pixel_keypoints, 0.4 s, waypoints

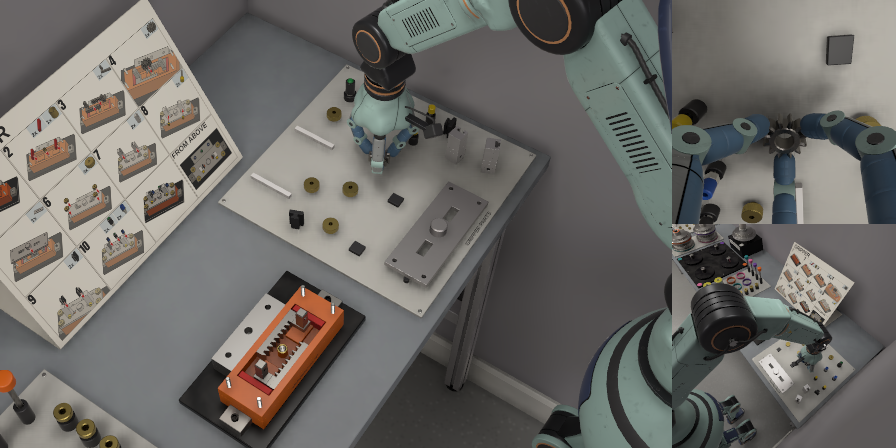R 70 -111 1458, 0 58 81, -93 31 -22, 28, tips 0 -21 146, 19 12 146, -19 12 146. Base. Camera 1153, 0 -58 -81

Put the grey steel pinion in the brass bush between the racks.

R534307434542387438522396440t500506498i493495497m507495497
